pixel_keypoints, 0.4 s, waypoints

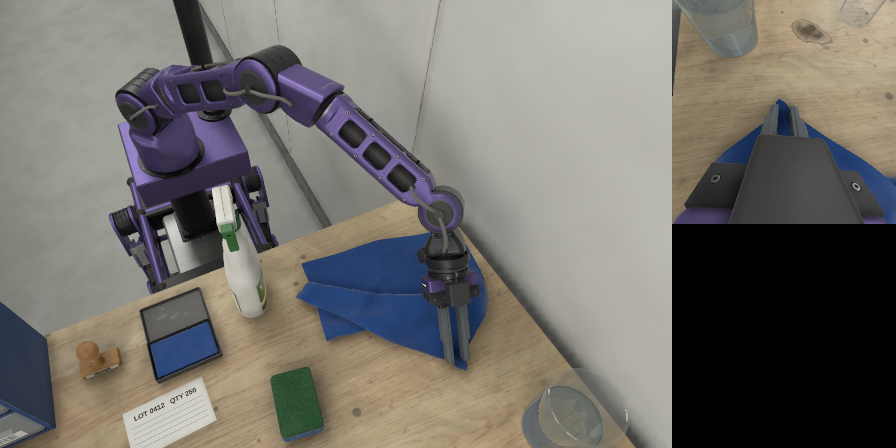R 199 213 759, 15 97 19, -98 17 -12, 16. Camera 751, 0 -60 -80

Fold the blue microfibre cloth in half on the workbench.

R612590499625689499613694501
